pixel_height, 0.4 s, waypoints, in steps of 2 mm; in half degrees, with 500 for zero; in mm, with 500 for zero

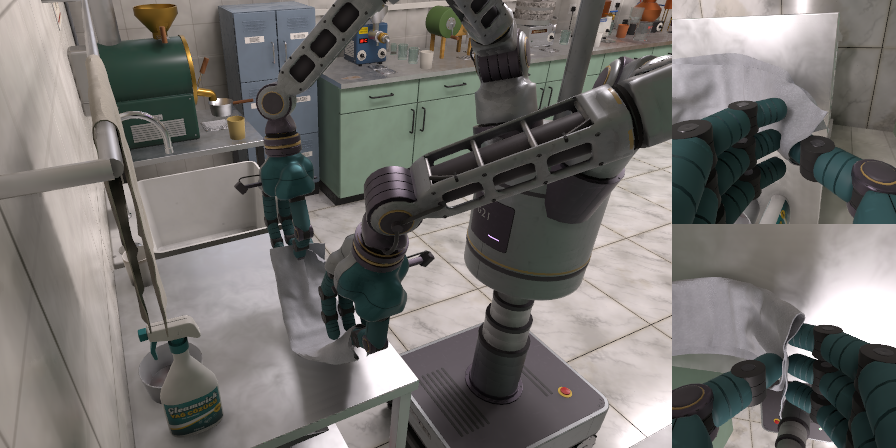R -98 653 970, 9 98 -19, -42 21 88, 0, tips 0 -15 230, 37 12 233, 0 14 234, -37 13 234. L 32 652 688, -13 95 28, 40 31 -86, 0, tips 0 14 231, 37 -9 234, 0 -14 235, -37 -10 234. Camera 1695, 0 52 86, 100 0 0

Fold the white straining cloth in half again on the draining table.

R295253510494501498499t500501500i500501500m500497499r500500500 L354337511500500500500t500497499i500499500m500505498r500499500
